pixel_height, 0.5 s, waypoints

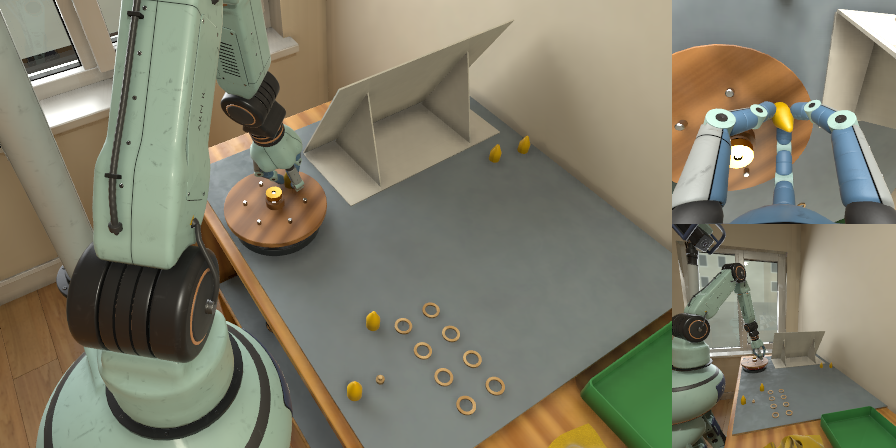R -98 759 770, 16 95 25, 98 -18 4, 18, tips 0 -18 146, 14 8 146, -14 8 146. Base. Camera 844, -1 76 65, 100 1 0

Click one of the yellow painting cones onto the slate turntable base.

R292165121500499500517t500492500i508505500m492505500 B500500500
